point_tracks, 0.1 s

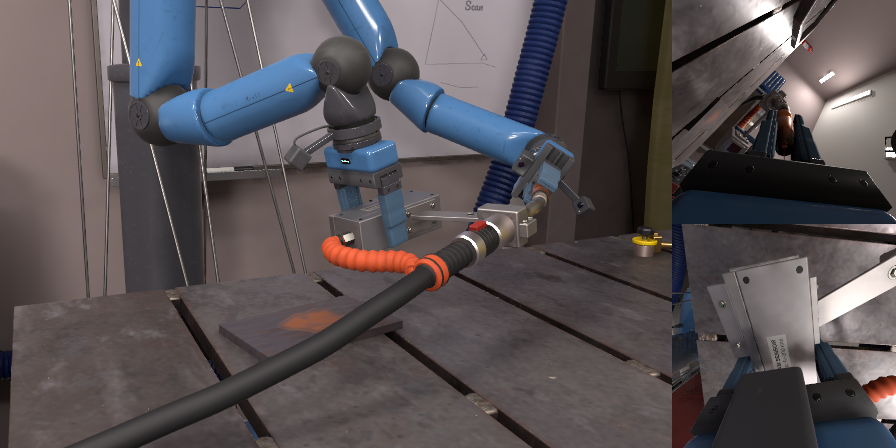R 55 10 941, 21 92 32, 62 13 -78, 71. L 290 -45 990, -30 31 -90, 47 -78 -43, 23. Camera 333, 1 -97 -23
0: (357.3, 144.9, 0.903)
1: (354.1, 225.9, 0.977)
2: (398.5, 234.9, 0.906)
10: (542.4, 170.4, 1.098)
11: (548.5, 179.1, 0.981)
12: (530.7, 203.1, 1.000)

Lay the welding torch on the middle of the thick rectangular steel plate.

0: (354.7, 140.6, 0.905)
1: (355.4, 223.6, 0.971)
2: (395.7, 228.9, 0.909)
10: (543.6, 168.8, 1.098)
11: (543.7, 183.7, 0.986)
12: (536.0, 196.1, 0.995)
